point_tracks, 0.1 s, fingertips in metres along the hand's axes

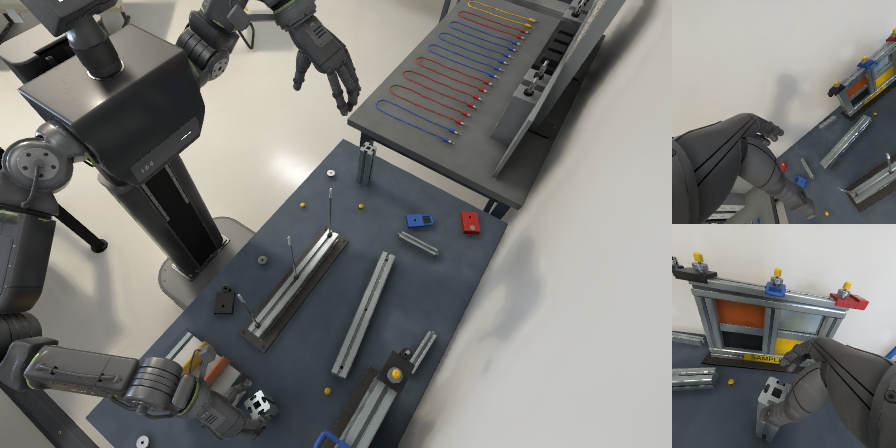R -161 353 693, 38 20 90, 59 70 -40, 57, tips 13 4 105, 20 74 106, 5 74 105, -8 34 56, -18 33 50. L -25 -214 596, -3 51 86, -83 -49 26, 81, tips 13 10 103, 18 -89 104, 3 -90 105, -11 -90 102, -24 -88 86. Base. Camera 965, 2 -51 -86
0: (209.9, 422.5, 0.584)
1: (243.2, 385.9, 0.708)
2: (263.0, 421.6, 0.677)
3 thumb: (0.013, 0.004, 0.105)
4 index: (0.020, 0.074, 0.106)
5 middle: (0.005, 0.074, 0.105)
6 ring: (-0.008, 0.034, 0.056)
7 little: (-0.018, 0.033, 0.050)
10: (319.3, 25.0, 0.492)
11: (296.1, 84.1, 0.609)
12: (345.3, 107.7, 0.582)
13 thumb: (0.013, 0.010, 0.103)
14 index: (0.018, -0.089, 0.104)
15 middle: (0.003, -0.090, 0.105)
16 ring: (-0.011, -0.090, 0.102)
17 little: (-0.024, -0.088, 0.086)
base: (0.000, 0.000, 0.000)

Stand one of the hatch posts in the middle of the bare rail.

0: (213.3, 422.9, 0.600)
1: (245.3, 387.0, 0.724)
2: (264.8, 421.9, 0.693)
10: (319.3, 25.0, 0.492)
11: (296.1, 84.1, 0.609)
12: (345.3, 107.6, 0.582)
